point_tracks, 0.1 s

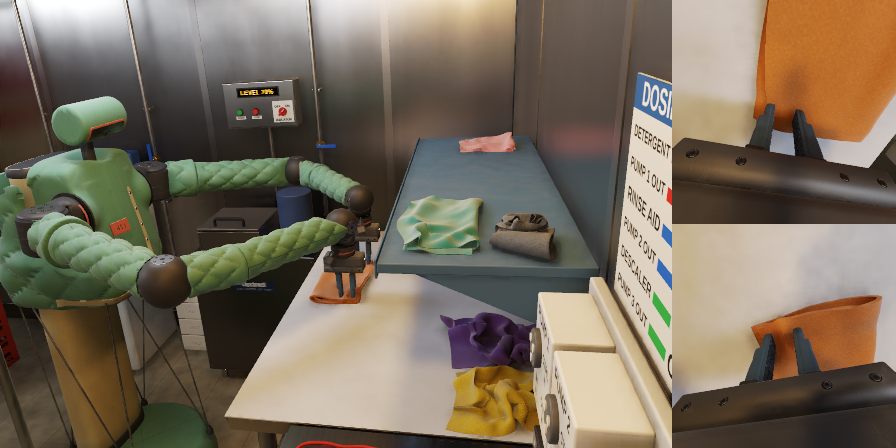R 32 196 1562, 8 94 34, -97 0 24, 24. L 88 116 1768, 7 94 35, -97 -2 25, 24. Base. Camera 1646, -8 -94 -34
0: (342.8, 253.2, 1.521)
1: (353.6, 292.0, 1.557)
2: (338.6, 291.5, 1.568)
10: (360.2, 224.2, 1.726)
11: (355.7, 258.7, 1.773)
12: (369.0, 259.2, 1.762)
base: (0.000, 0.000, 0.000)

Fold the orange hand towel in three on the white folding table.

0: (340.6, 253.4, 1.522)
1: (353.8, 291.9, 1.556)
2: (338.0, 292.0, 1.568)
10: (358.1, 224.4, 1.728)
11: (355.2, 259.2, 1.774)
12: (369.3, 259.0, 1.761)
